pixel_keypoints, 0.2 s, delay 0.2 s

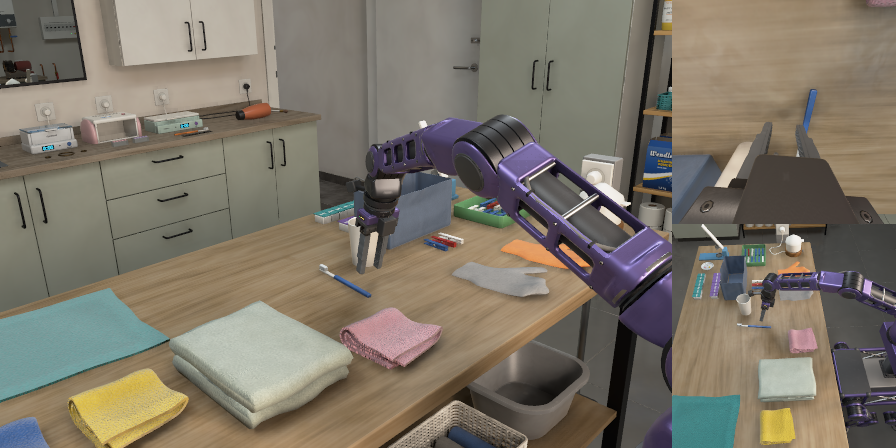R 71 87 1271, -11 85 52, -82 22 -52, 34. Camera 554, -4 -94 -33

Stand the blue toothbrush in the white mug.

R522491513523554517503563517
